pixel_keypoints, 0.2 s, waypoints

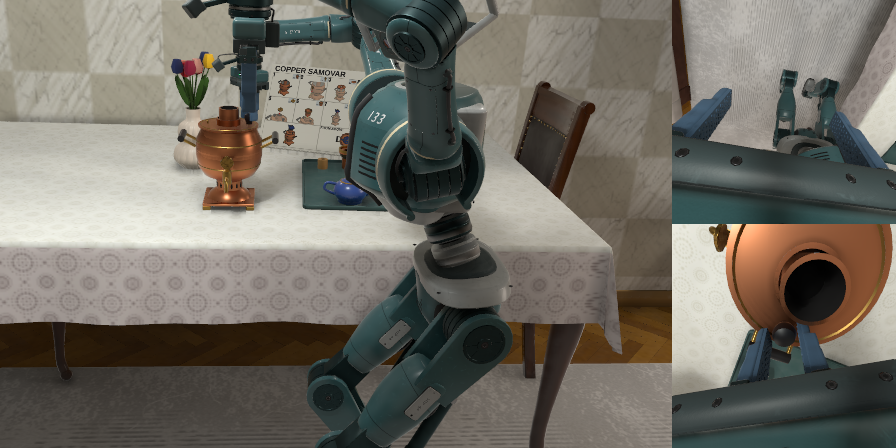R -227 -286 1892, -4 93 37, -65 -30 70, 30. L -135 -200 1128, -5 93 37, -10 -37 92, 110. Base. Camera 1466, 5 -93 -37

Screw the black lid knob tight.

R413267500417339502409333499 B500500500
